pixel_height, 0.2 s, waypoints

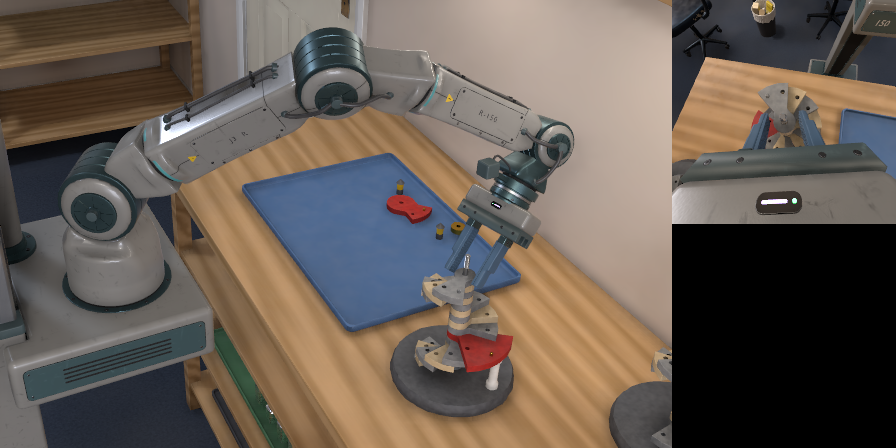R 223 818 1099, -47 77 -43, -67 0 74, 42. Base. Camera 1024, 2 56 83, 100 -3 0

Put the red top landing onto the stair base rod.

R466268210500500500500 B500500500
